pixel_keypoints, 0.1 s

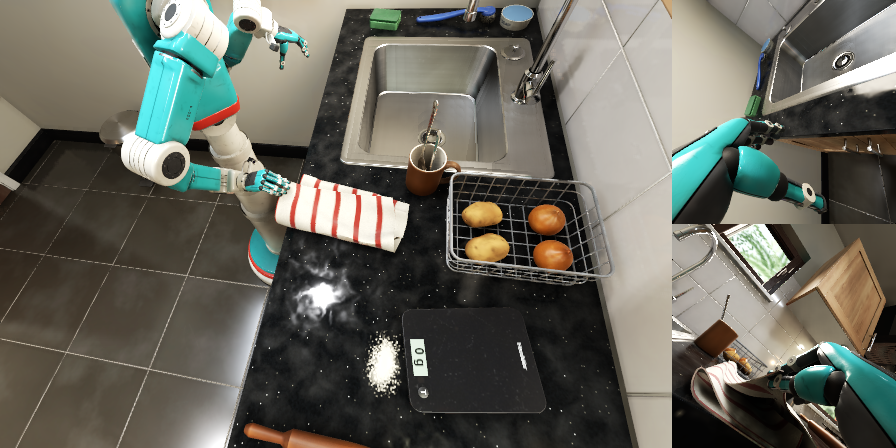R -115 -91 715, 92 28 27, 34 -23 -91, 0, tips 9 29 83, 15 33 83, 2 34 84, -9 28 81, -18 30 72. L -109 -427 804, 9 47 88, -81 54 -21, 63, tips 10 8 81, 14 -69 82, 3 -70 83, -8 -70 80, -19 -69 68. Camera 625, -9 -47 -88

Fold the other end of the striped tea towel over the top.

R403407514453433519455427510t503515494i498493497m501494497r500501500l500501500 L447181500444265500471244500
